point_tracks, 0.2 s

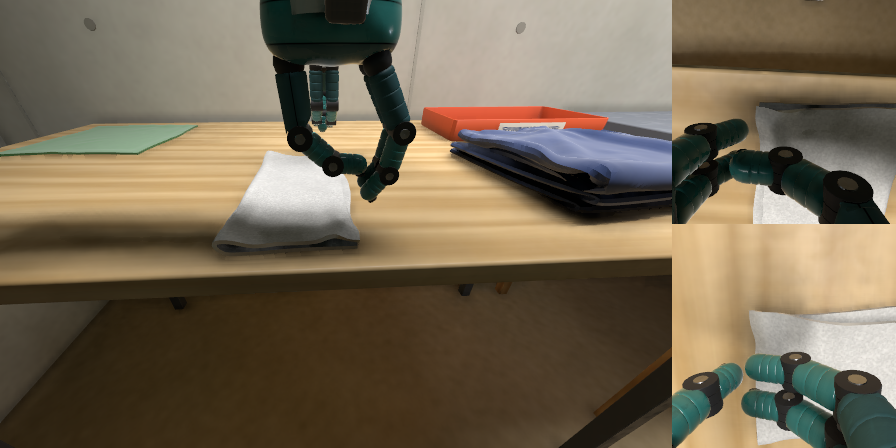R -20 -162 421, -1 84 54, 11 54 -83, 2, tips 0 -36 146, 12 -14 135, -12 -18 133. L -3 -40 224, 0 85 53, -100 3 -4, 0, tips 0 -21 126, 12 -31 147, -12 -31 146. Base. Head 0 32. Camera 154, 0 -85 -53
0: (321.5, 36.7, 0.356)
1: (322.8, 124.4, 0.431)
2: (323.7, 127.3, 0.412)
3: (0.000, -0.036, 0.146)
4: (0.012, -0.014, 0.135)
5: (-0.012, -0.018, 0.133)
10: (330.2, 0.3, 0.160)
11: (320.8, 178.7, 0.223)
12: (343.3, 178.1, 0.224)
13: (0.000, -0.021, 0.126)
14: (0.012, -0.031, 0.147)
15: (-0.012, -0.031, 0.146)
base: (0.000, 0.000, 0.000)
head: (0.001, 0.559)

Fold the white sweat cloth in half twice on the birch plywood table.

0: (325.7, 36.5, 0.354)
1: (326.2, 124.7, 0.428)
2: (327.3, 127.7, 0.410)
3: (0.000, -0.035, 0.146)
4: (0.012, -0.014, 0.134)
5: (-0.012, -0.020, 0.133)
10: (330.2, 0.6, 0.160)
11: (320.5, 178.9, 0.223)
12: (343.5, 178.4, 0.224)
13: (0.000, -0.020, 0.126)
base: (0.002, 0.003, 0.001)
